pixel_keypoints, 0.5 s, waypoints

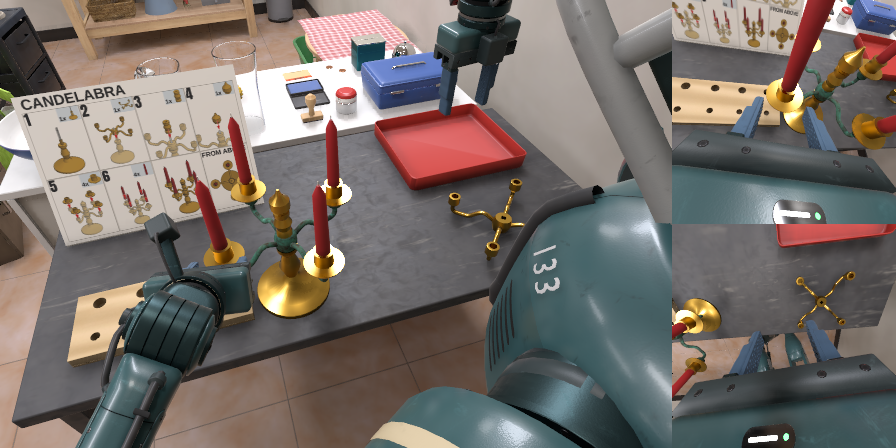R 206 -198 663, 3 70 71, 91 -31 27, 60. L -161 61 565, -8 -17 98, 99 -11 6, 56. Base. Camera 635, -3 -70 -71

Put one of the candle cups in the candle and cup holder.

R642199500 L365570564407531550362538551
